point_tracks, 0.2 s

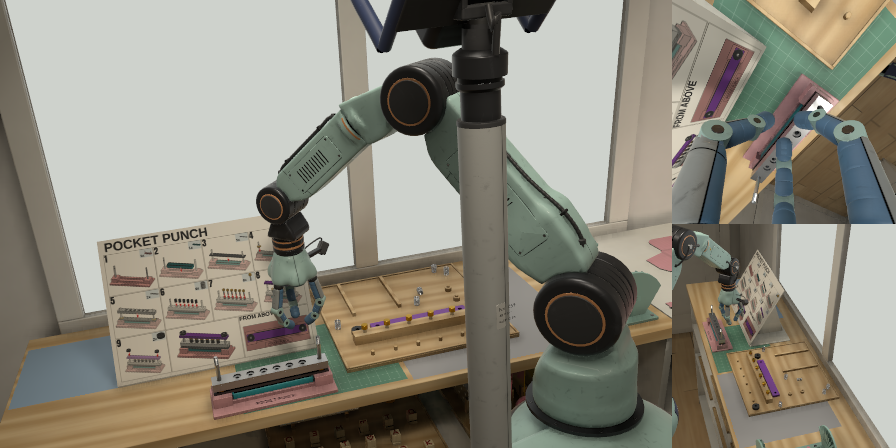R -75 183 1294, 9 91 41, 32 37 -87, 25, tips 0 -20 147, 18 10 147, -18 11 147. Base. Camera 787, -7 -92 -38
0: (290.0, 262.2, 1.244)
1: (293.9, 310.3, 1.313)
2: (300.1, 321.5, 1.274)
3: (0.000, -0.020, 0.147)
4: (0.018, 0.010, 0.147)
5: (-0.018, 0.011, 0.147)
base: (0.000, 0.000, 0.000)

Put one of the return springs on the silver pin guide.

0: (307.6, 254.7, 1.284)
1: (312.1, 304.9, 1.342)
2: (315.5, 309.8, 1.324)
3: (0.000, -0.012, 0.143)
4: (0.007, 0.004, 0.142)
5: (-0.008, 0.005, 0.141)
